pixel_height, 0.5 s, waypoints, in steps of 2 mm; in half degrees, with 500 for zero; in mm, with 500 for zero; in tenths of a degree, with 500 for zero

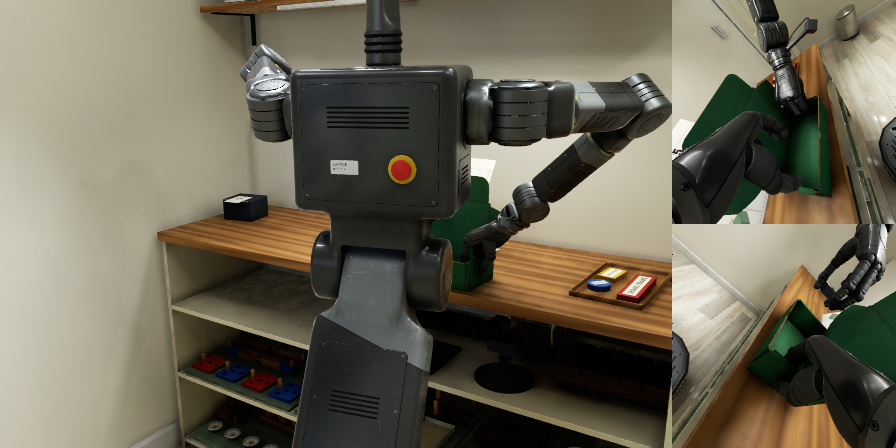R 326 506 1476, -3 99 13, -80 -10 60, 4, tips 16 38 123, 23 58 124, 6 57 124, -10 43 56, -22 42 51. L 181 405 1565, 12 99 1, -97 11 22, 62, tips 15 -8 125, 24 -86 126, 6 -86 125, -10 -41 66, -21 -39 60. Base. Camera 1367, -1 25 97, 100 3 0

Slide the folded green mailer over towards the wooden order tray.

R475268433499505498496t500502499i500500500m500499499r500500500l500500500 L412222481500500500501t500500500i500501500m500500500l500500499 B500500500
